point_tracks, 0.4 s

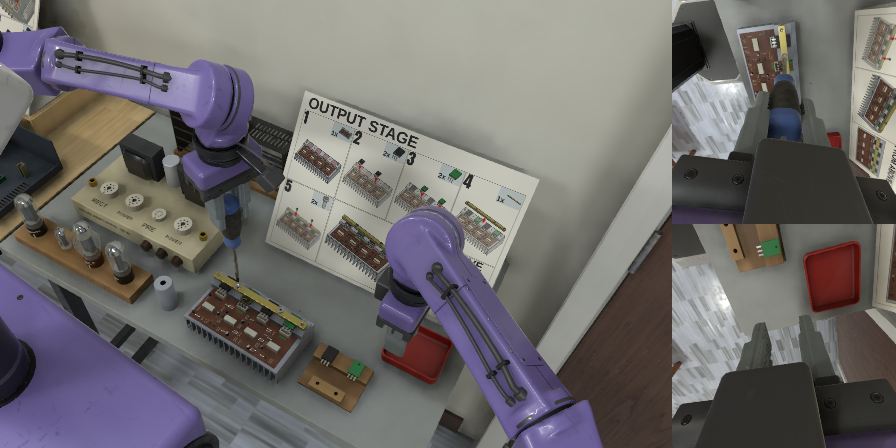R 93 157 840, -5 65 76, 53 -63 57, 30. L -155 -16 865, -6 64 76, 77 -46 45, 29. Base. Camera 1709, 4 -65 -76
0: (413.2, 286.6, 0.748)
1: (392.3, 348.0, 0.825)
2: (409.0, 322.1, 0.854)
10: (221.3, 151.2, 0.774)
11: (242.2, 204.5, 0.876)
12: (213.8, 219.7, 0.854)
base: (0.000, 0.000, 0.000)

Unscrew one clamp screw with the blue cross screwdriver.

0: (413.0, 286.5, 0.748)
1: (392.2, 348.0, 0.826)
2: (408.8, 322.0, 0.854)
10: (220.4, 160.7, 0.784)
11: (234.0, 216.6, 0.880)
12: (222.1, 222.4, 0.872)
